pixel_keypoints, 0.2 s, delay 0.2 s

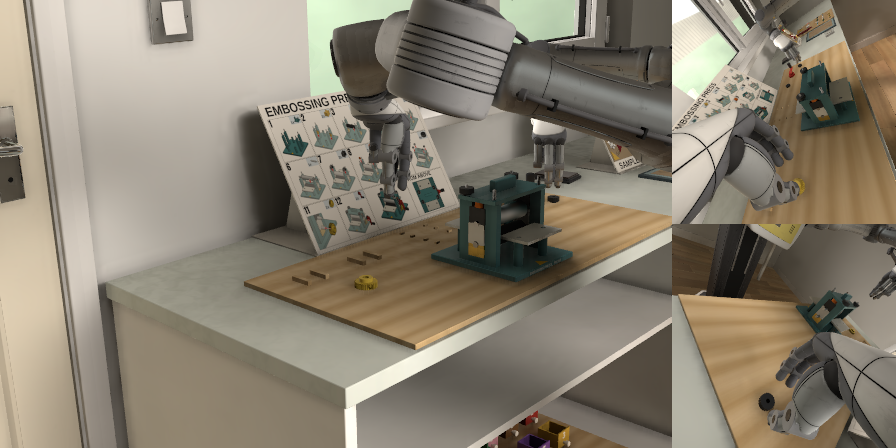R 462 -99 1860, 4 96 29, -24 29 -93, 39, tips 14 23 134, 26 78 135, 7 78 135, -11 43 71. L 85 -60 1307, 3 96 29, -27 29 -92, 29, tips 15 -28 134, 25 -73 136, 7 -73 135, -11 -44 72. Base. Camera 1281, -3 -96 -29

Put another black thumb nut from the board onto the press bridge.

R717366503715444504715455501t500500500m500500500r500500499 L555320500552444502559434499t500500500m500500500r500500500 B500500500
